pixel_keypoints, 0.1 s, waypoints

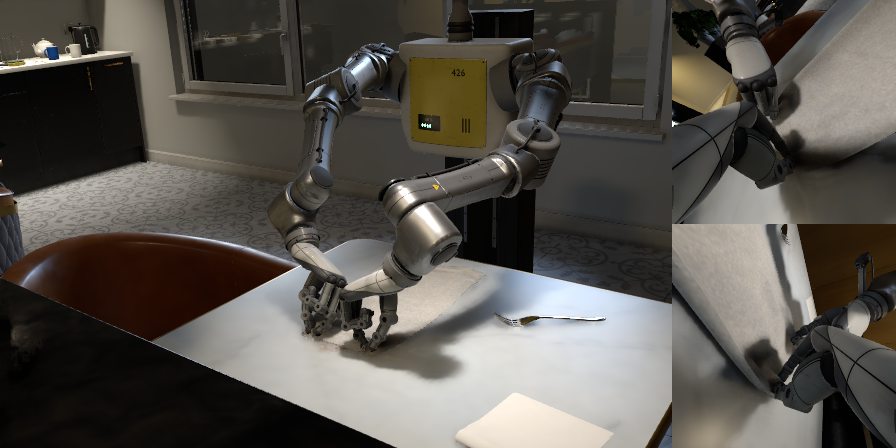R -38 184 1223, -26 95 -18, 83 12 -55, 0, tips 17 42 131, 18 59 132, 7 47 75, -11 44 67. L 53 200 1161, -4 98 21, 83 15 -54, 0, tips 18 -43 131, 19 -59 132, 7 -47 72, -11 -44 64. Camera 588, -6 -94 -33

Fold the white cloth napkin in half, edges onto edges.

R497559498475654498484657498t500511497i501492498m500500496r500501496 L531573502533677503523673503t500491497i501510497m500500497r500499497
